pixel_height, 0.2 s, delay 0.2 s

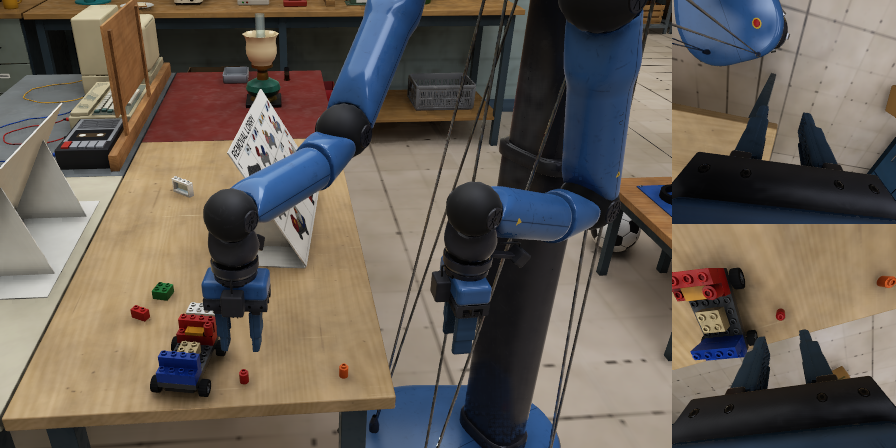R -145 639 761, 0 100 -1, 100 0 -4, 38. L 192 620 752, 0 100 0, 13 0 -99, 38. Base. Camera 737, 0 49 87, 100 -1 0

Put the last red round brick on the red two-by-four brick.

R238338095500508500500 L457335117500500500500
